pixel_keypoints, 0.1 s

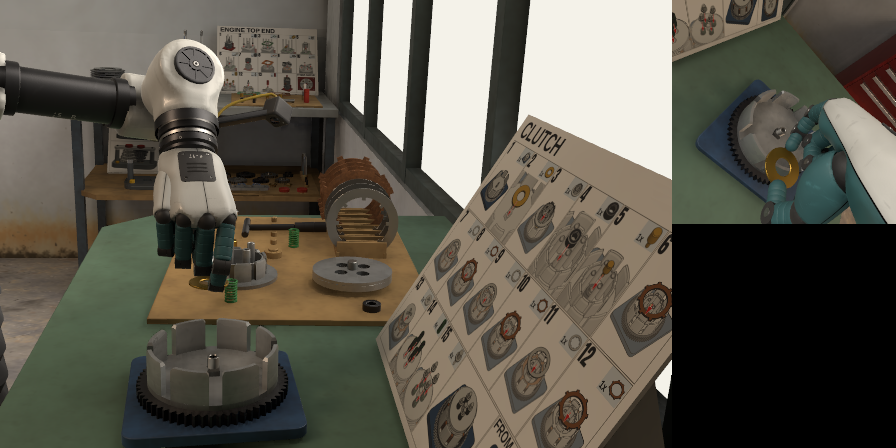R -129 64 794, -7 97 25, 32 26 -91, 20, tips 17 22 107, 17 69 108, 6 45 63, -10 42 56, -22 42 51. Base. Camera 1175, 4 -96 -28

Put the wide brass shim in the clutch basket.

R376437437374613435375627450t500505498i501493497m500500500r500500500l500500500 B500500500
